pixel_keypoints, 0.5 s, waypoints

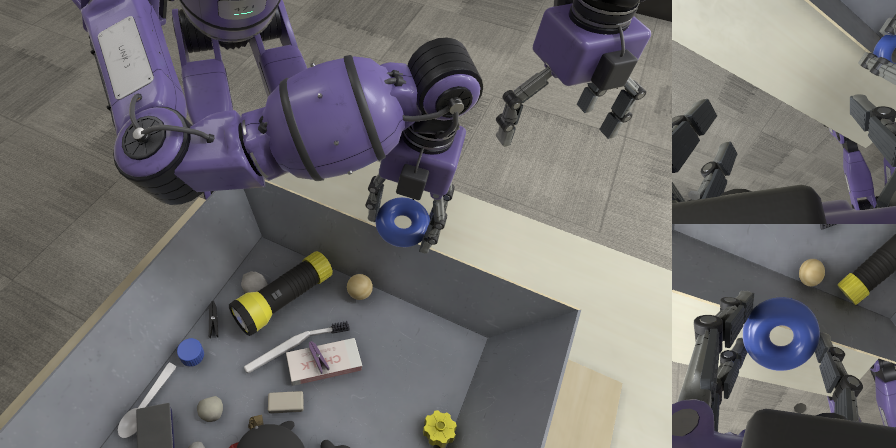R 98 -9 771, -8 60 80, -94 -30 13, 73. L 286 -124 703, -1 61 79, -96 23 -19, 128. Camera 756, 1 -61 -79

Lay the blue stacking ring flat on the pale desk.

R604337622612437600564410607 L745244500662377500758344500
